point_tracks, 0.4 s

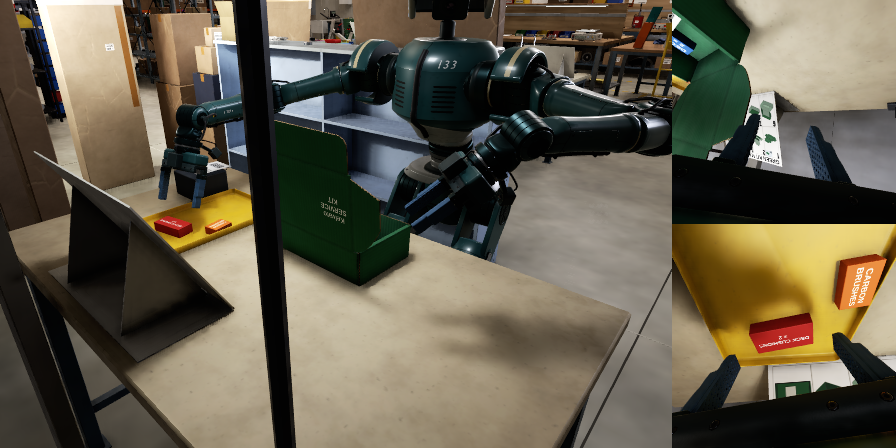R -399 -63 1167, -19 98 9, 87 21 -44, 108. L 135 -13 765, -76 59 28, 4 47 -88, 55. Base. Camera 527, -1 -90 -43
0: (185.7, 151.3, 1.156)
1: (160.6, 193.7, 1.195)
2: (196.8, 202.9, 1.138)
10: (476.8, 170.3, 0.731)
11: (420.4, 225.6, 0.732)
12: (411.8, 205.3, 0.798)
base: (0.000, 0.000, 0.000)

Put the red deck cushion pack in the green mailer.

0: (183.9, 156.2, 1.155)
1: (158.5, 198.2, 1.193)
2: (194.2, 207.8, 1.136)
10: (476.9, 170.2, 0.731)
11: (420.6, 225.4, 0.732)
12: (411.9, 205.1, 0.798)
